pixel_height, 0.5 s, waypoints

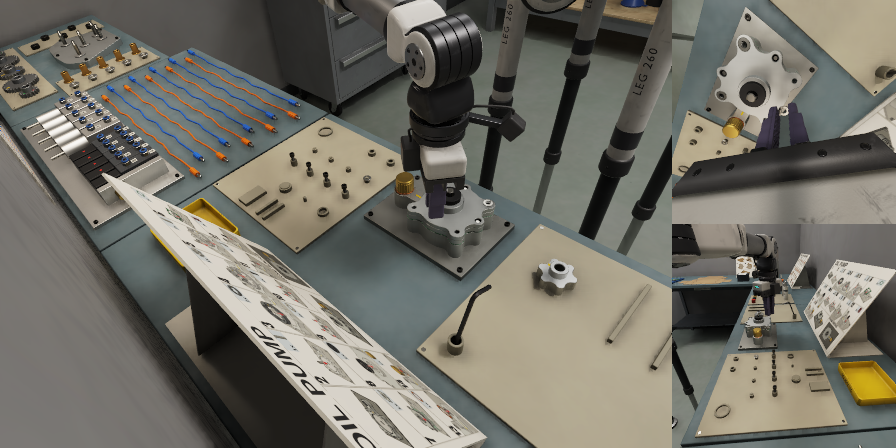R 87 439 455, 0 100 0, 2 0 -100, 14. Base. Camera 527, -9 71 70, 99 13 0

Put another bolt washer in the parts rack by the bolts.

R359155065500500500498
